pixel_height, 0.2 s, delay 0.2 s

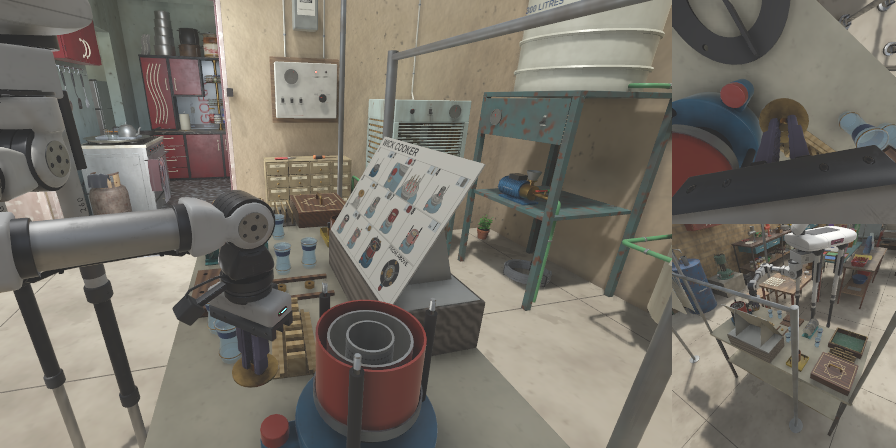R -115 367 396, 0 100 0, -88 0 47, 12. Base. Camera 471, 1 35 94, 100 -2 0

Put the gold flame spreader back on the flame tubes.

R253314204500526500488 B500500500
